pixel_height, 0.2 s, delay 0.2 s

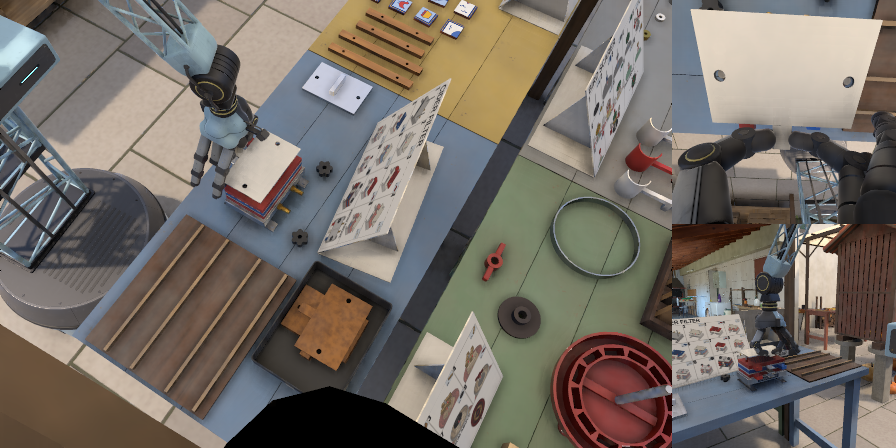R -205 1089 677, 0 100 0, -52 0 -86, 14, tips 0 -22 158, 30 115 164, 0 16 160, -30 116 164. Base. Camera 1222, 3 91 41, 100 -3 0

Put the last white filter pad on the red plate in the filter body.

R236152127500500500486t500501499i500501500m500497499r500500500 B500500500
